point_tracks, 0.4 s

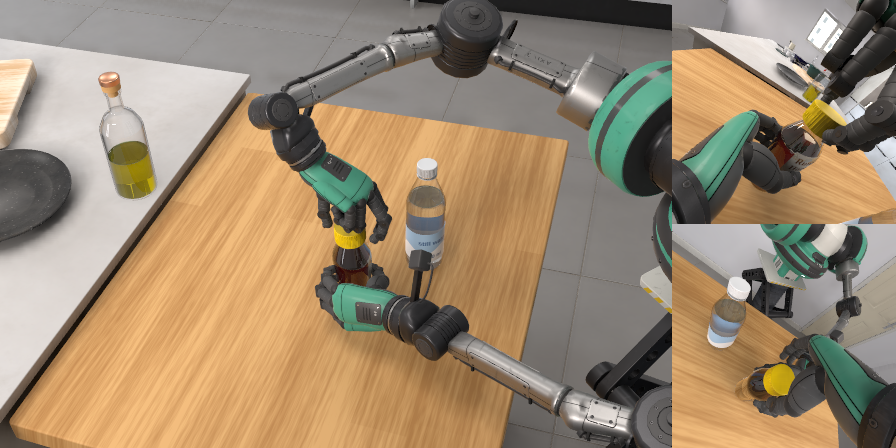R 24 3 1285, 4 74 67, 93 22 -30, 62, tips 15 8 124, 24 85 126, 7 86 126, -10 40 66, -21 39 60. L 23 76 1345, -8 -36 93, 99 -11 5, 48, tips 15 -11 124, 21 -75 125, 4 -74 125, -12 -74 122, -27 -68 109. Camera 1028, -5 -75 -66
0: (348.2, 162.1, 1.204)
1: (325.5, 219.1, 1.297)
2: (376.7, 231.2, 1.272)
3: (0.015, 0.008, 0.124)
4: (0.024, 0.085, 0.126)
5: (0.007, 0.086, 0.126)
6: (-0.010, 0.040, 0.066)
7: (-0.021, 0.039, 0.060)
10: (357.7, 306.1, 1.234)
11: (370.9, 268.9, 1.347)
12: (327.9, 273.8, 1.344)
13: (0.015, -0.011, 0.124)
14: (0.021, -0.075, 0.125)
15: (0.004, -0.074, 0.125)
16: (-0.012, -0.074, 0.122)
17: (-0.027, -0.068, 0.109)

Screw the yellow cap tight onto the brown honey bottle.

0: (347.4, 162.8, 1.204)
1: (325.9, 220.1, 1.296)
2: (374.8, 231.7, 1.272)
3: (0.015, 0.011, 0.124)
4: (0.024, 0.083, 0.126)
5: (0.007, 0.083, 0.126)
7: (-0.021, 0.039, 0.059)
10: (357.6, 305.5, 1.233)
11: (366.2, 268.8, 1.346)
12: (332.3, 272.6, 1.343)
13: (0.018, -0.053, 0.113)
14: (0.020, -0.052, 0.119)
15: (0.005, -0.058, 0.120)
16: (-0.012, -0.069, 0.121)
